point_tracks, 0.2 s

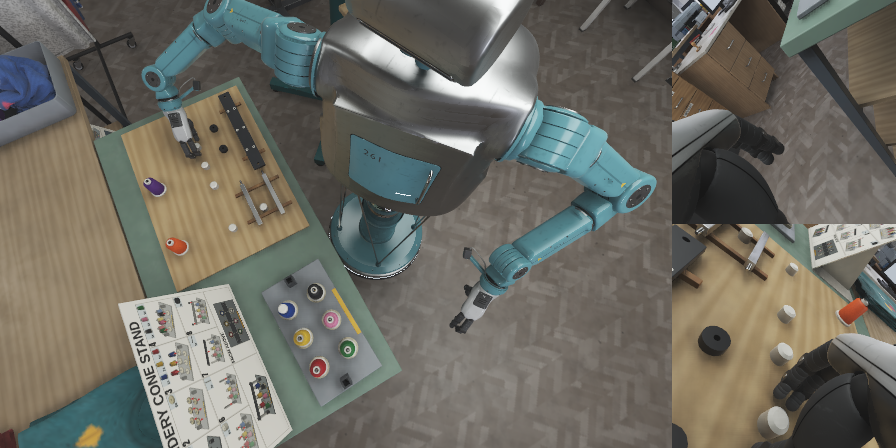R -461 -259 1045, 3 31 95, 16 94 -31, 42, tips 15 18 124, 21 76 125, 4 75 125. L 357 236 903, 3 31 95, 41 -87 27, 96, tips 15 12 123, 21 -106 124, 4 -106 125. Base. Camera 928, -3 -31 -95
0: (177.3, 122.4, 0.931)
1: (195.3, 136.6, 1.055)
2: (195.8, 152.8, 1.035)
3: (0.015, 0.018, 0.124)
4: (0.021, 0.076, 0.125)
5: (0.004, 0.075, 0.125)
10: (476.8, 302.8, 0.789)
11: (466.1, 286.7, 0.919)
12: (453.8, 325.0, 0.888)
13: (0.015, 0.012, 0.123)
14: (0.021, -0.106, 0.124)
15: (0.004, -0.106, 0.125)
base: (0.000, 0.000, 0.000)

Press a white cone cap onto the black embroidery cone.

0: (177.4, 122.5, 0.931)
1: (195.3, 136.8, 1.054)
2: (195.8, 152.6, 1.036)
3: (0.015, 0.021, 0.124)
4: (0.021, 0.074, 0.125)
5: (0.004, 0.073, 0.125)
10: (476.8, 302.8, 0.789)
11: (466.2, 286.7, 0.919)
12: (453.8, 325.0, 0.888)
